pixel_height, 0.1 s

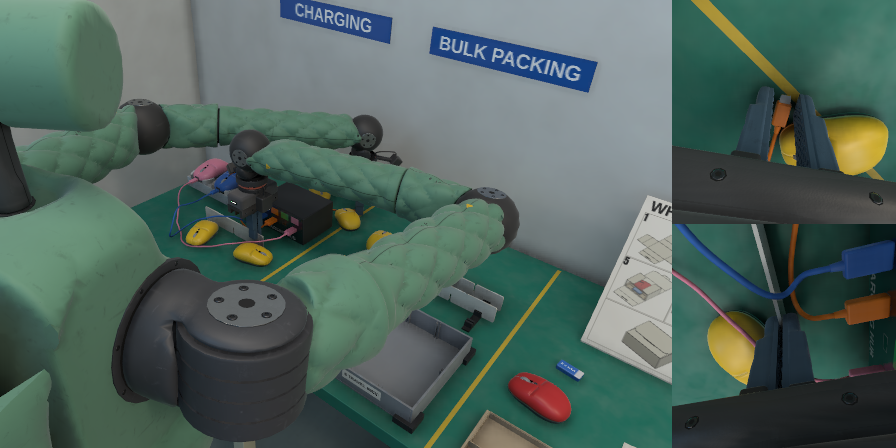R -158 712 1028, 0 100 0, 62 0 79, 1. L 90 734 1188, 1 100 0, -8 0 -100, 18. Base. Camera 750, 2 55 83, 100 -4 0

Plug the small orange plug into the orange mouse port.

R254232038500500500499 L358208014 B500500500
